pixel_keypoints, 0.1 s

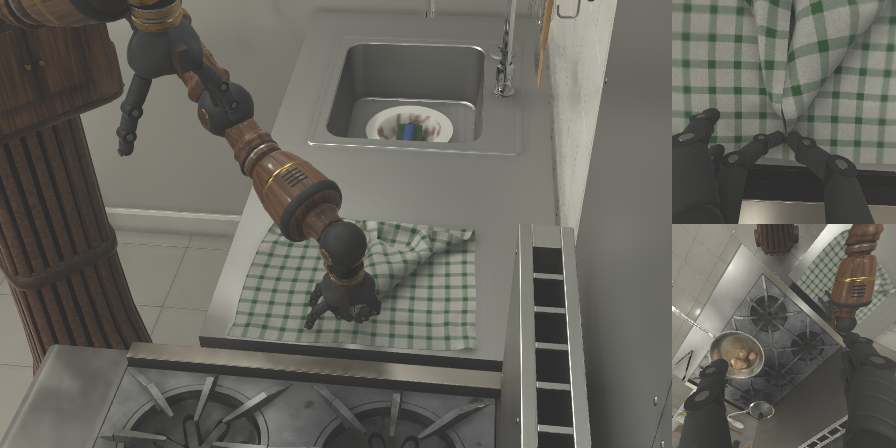R -208 -133 1173, 4 77 64, 80 -41 43, 126, tips 0 -75 145, 23 74 147, 0 74 147, -23 74 147. L 31 167 1631, 8 57 81, 99 6 -15, 0, tips 0 11 145, 23 -78 145, 0 -7 146, -23 -78 145. Camera 1225, -4 -77 -64

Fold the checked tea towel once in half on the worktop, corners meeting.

R326225500 L510588496525641496504639497t500511500i500481489m500487501r500483490
